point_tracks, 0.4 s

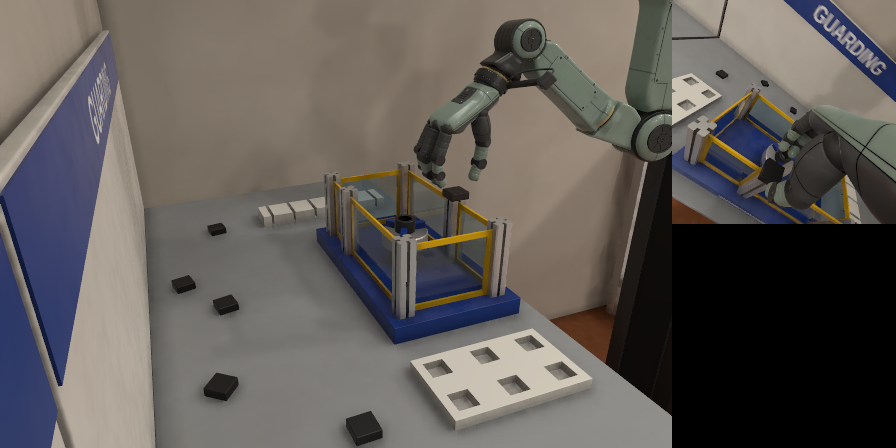R 225 -92 985, 2 92 40, -94 16 -31, 53, tips 20 20 149, 27 92 150, 6 92 150, -16 93 145. Base. Camera 532, -4 -91 -41
0: (460.5, 108.8, 0.937)
1: (472.8, 171.0, 0.996)
2: (438.5, 176.0, 0.974)
3: (0.020, 0.020, 0.149)
4: (0.027, 0.092, 0.150)
5: (0.006, 0.092, 0.150)
6: (-0.016, 0.093, 0.145)
base: (0.000, 0.000, 0.000)

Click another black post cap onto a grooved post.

0: (458.5, 106.7, 0.916)
1: (471.3, 170.4, 0.975)
2: (436.0, 175.6, 0.953)
4: (0.027, 0.093, 0.150)
6: (-0.016, 0.092, 0.145)
